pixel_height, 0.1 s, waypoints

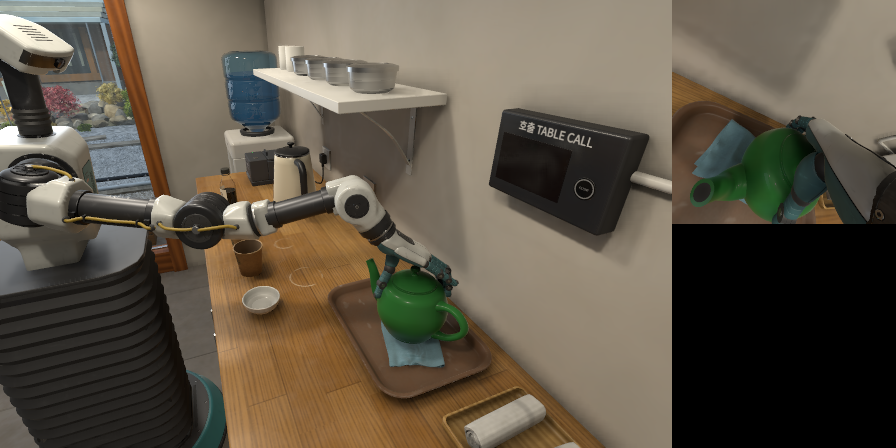R 141 459 600, 2 99 -14, 100 -2 2, 96, tips -3 -16 118, 25 115 117, 2 120 117, -17 117 114, -31 125 84. Camera 555, -1 46 89, 100 1 0

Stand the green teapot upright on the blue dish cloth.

R407289095500500500500t498531506i498489504m500487503r501488504l500500500
